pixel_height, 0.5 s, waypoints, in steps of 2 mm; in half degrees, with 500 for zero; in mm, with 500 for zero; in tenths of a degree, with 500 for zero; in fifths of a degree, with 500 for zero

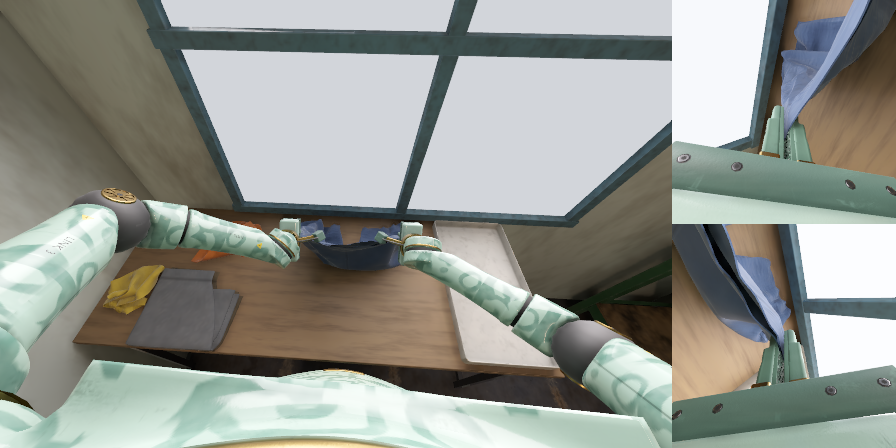R 199 621 435, 4 70 71, 4 -71 70, 3. L -120 625 451, 4 70 71, -4 71 -70, 3. Base. Head 5 52. Camera 1651, 0 79 62, 100 0 0

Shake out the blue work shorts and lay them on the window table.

R400271480488500501497 L296267479489500501497 B500500500
